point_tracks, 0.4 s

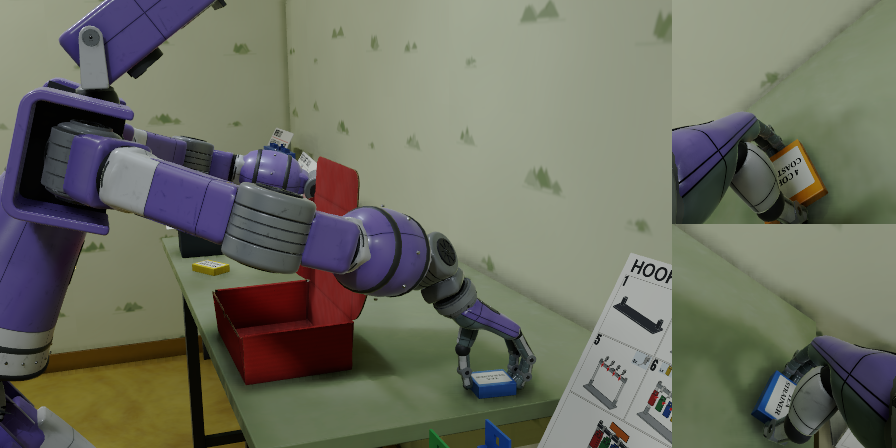R 232 232 1205, 3 98 21, 98 -7 20, 54, tips 16 14 124, 21 82 125, 4 82 125, -13 82 122. L 73 104 1829, 3 98 21, -98 7 -19, 68, tips 16 -6 125, 21 -89 125, 4 -90 125, -13 -90 122. Base. Camera 1305, -3 -98 -21
0: (489.7, 300.8, 1.180)
1: (465.7, 379.6, 1.198)
2: (511.5, 374.1, 1.213)
3: (0.016, 0.014, 0.124)
4: (0.021, 0.082, 0.125)
5: (0.004, 0.082, 0.125)
6: (-0.013, 0.082, 0.122)
10: (365.7, 217.0, 1.804)
11: (347.8, 269.9, 1.821)
12: (385.4, 266.8, 1.838)
13: (0.016, -0.006, 0.125)
14: (0.021, -0.089, 0.125)
15: (0.004, -0.090, 0.125)
16: (-0.013, -0.090, 0.122)
base: (0.000, 0.000, 0.000)

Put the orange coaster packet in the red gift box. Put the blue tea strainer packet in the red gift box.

0: (490.0, 286.0, 1.170)
1: (469.9, 365.2, 1.190)
2: (507.9, 360.8, 1.202)
3: (0.014, 0.019, 0.125)
4: (0.021, 0.078, 0.125)
6: (-0.012, 0.081, 0.122)
10: (366.0, 209.6, 1.801)
11: (351.0, 262.4, 1.819)
12: (382.8, 259.8, 1.833)
13: (0.015, -0.017, 0.125)
14: (0.021, -0.081, 0.125)
15: (0.004, -0.087, 0.125)
16: (-0.012, -0.087, 0.122)
